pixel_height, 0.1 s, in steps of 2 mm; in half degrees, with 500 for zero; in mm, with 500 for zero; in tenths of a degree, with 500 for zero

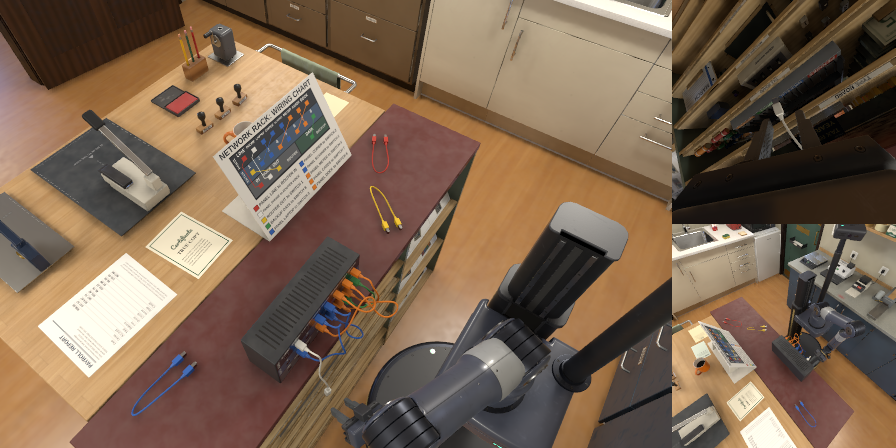R 21 1248 299, -60 60 53, -77 -24 -60, 35. Base. Camera 2005, 0 82 58, 100 0 0

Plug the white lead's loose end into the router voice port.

R339401378493494488500 B500500500
